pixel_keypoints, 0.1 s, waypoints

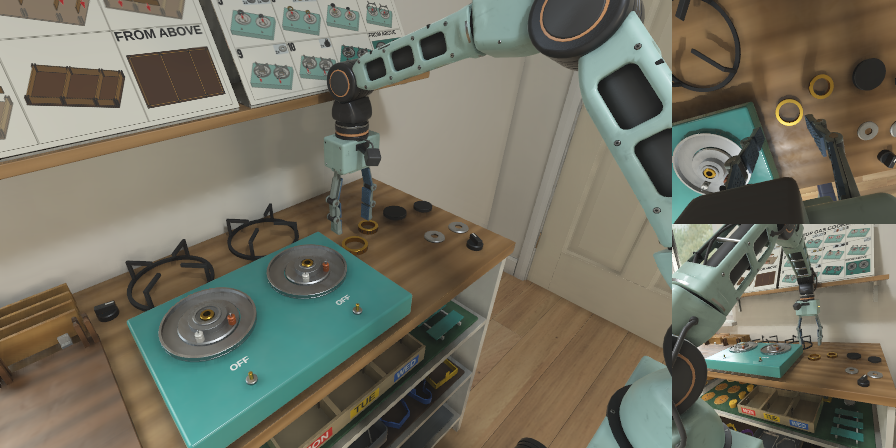R 34 -14 812, 2 85 53, 77 -36 54, 74. Base. Camera 1291, -2 -85 -53

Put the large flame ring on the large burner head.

R518439545502523543533500540 B500499500
